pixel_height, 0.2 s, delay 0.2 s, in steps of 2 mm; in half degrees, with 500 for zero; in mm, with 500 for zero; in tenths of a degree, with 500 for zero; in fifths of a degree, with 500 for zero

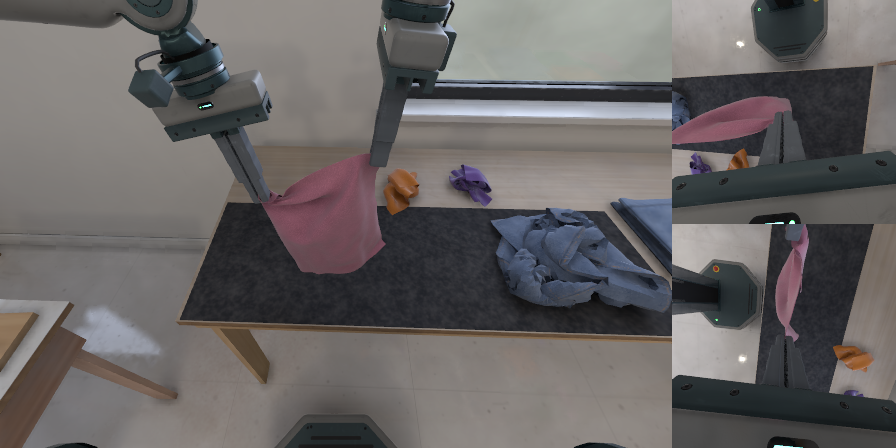R 61 236 335, -8 100 1, 3 0 100, 2. L -122 305 332, 20 98 -6, -98 20 -6, 2. Base. Head 0 49. Camera 639, 0 75 66, 100 0 0

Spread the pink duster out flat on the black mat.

R374146207500500500498 L262197161508543502498 B500500500
